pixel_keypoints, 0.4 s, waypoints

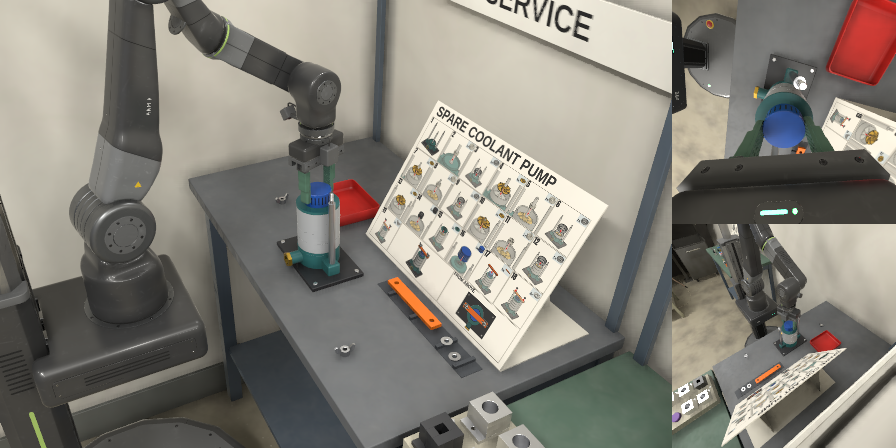R -38 -67 1366, 0 84 55, 68 -40 61, 56. Base. Camera 873, 0 -83 -55

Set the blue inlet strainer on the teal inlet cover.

R480370500465462497495437503
